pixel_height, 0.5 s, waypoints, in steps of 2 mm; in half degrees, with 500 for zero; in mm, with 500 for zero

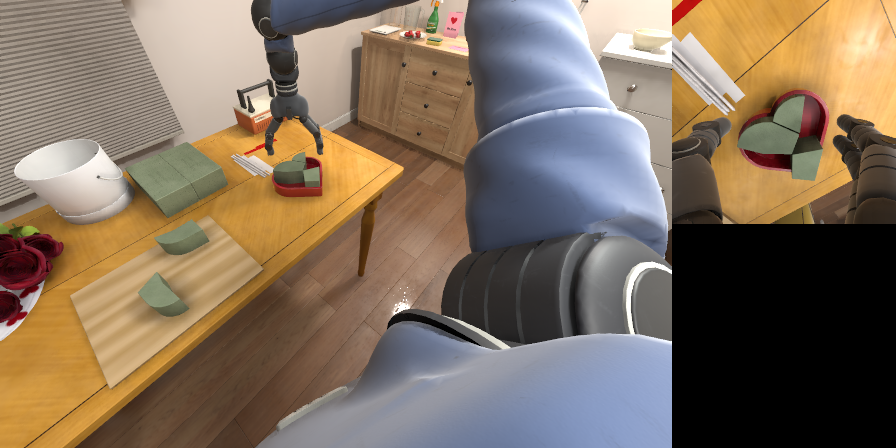R -135 481 756, 1 100 0, 99 -1 11, 140, tips 0 -82 177, 15 80 179, -15 80 179. Camera 1344, 0 75 66, 100 0 0

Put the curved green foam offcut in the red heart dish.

R272166433500480500467t500514500i500479500m500479500
